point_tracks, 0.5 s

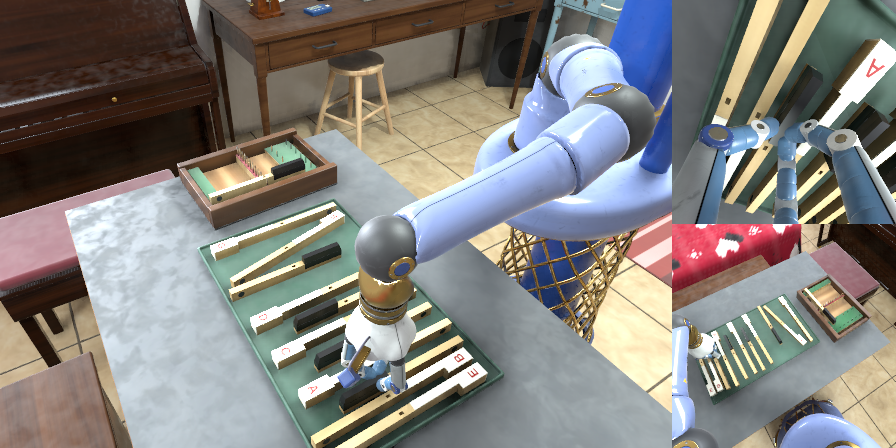R 59 219 723, 1 76 65, -51 -56 66, 4, tips 0 -14 145, 5 6 143, -5 6 143. Base. Camera 675, 0 -76 -65
0: (380.6, 321.5, 0.645)
1: (380.8, 380.5, 0.715)
2: (371.5, 368.1, 0.730)
3: (0.000, -0.014, 0.145)
4: (0.005, 0.006, 0.143)
5: (-0.005, 0.006, 0.143)
base: (0.000, 0.000, 0.000)

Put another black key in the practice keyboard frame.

0: (379.6, 309.6, 0.627)
1: (387.5, 378.2, 0.689)
2: (366.4, 350.4, 0.724)
3: (0.000, 0.017, 0.124)
4: (-0.025, -0.015, 0.112)
5: (0.024, -0.014, 0.112)
